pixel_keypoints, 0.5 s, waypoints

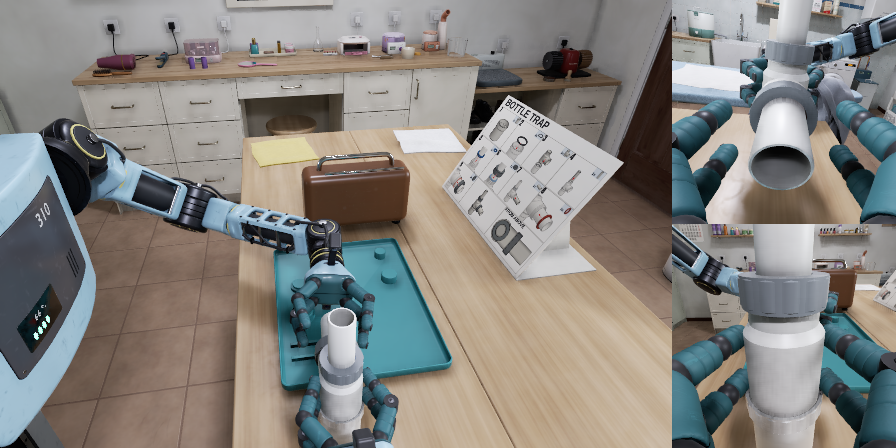R 7 210 535, -17 -54 82, 99 -9 14, 47, tips 19 -31 130, 19 32 131, -19 31 131, -19 -32 131. L -2 154 618, 9 55 -83, -99 -5 -14, 72, tips 19 44 131, 19 -44 131, -19 -44 131, -19 44 131. Base. Camera 608, -1 -83 -55

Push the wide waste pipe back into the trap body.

R525879496484750498524741495t500524493i500465487m500463486r500535487 L491577499473656502521658497t500489500i500512500m500511500r500488500 B500500500
